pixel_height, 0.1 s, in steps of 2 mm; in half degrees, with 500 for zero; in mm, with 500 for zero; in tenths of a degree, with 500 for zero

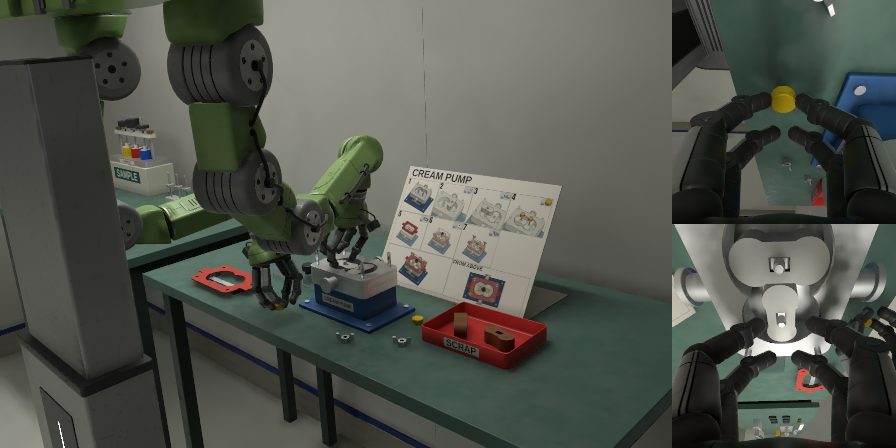R -27 491 1403, -24 94 24, -73 -1 -69, 36, tips 18 -24 147, 18 28 146, -18 15 144, -18 -16 144. L -159 569 1341, 21 95 -22, 73 0 69, 20, tips 18 17 147, 18 -19 147, -18 -11 145, -18 12 145. Base. Camera 1465, -2 29 96, 100 7 0

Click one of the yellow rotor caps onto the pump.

R340246497500500500502t500499500i500499501m500508502r500493502 L282300448500500500485t500497499i500506499m500500500r500500500 B500500500
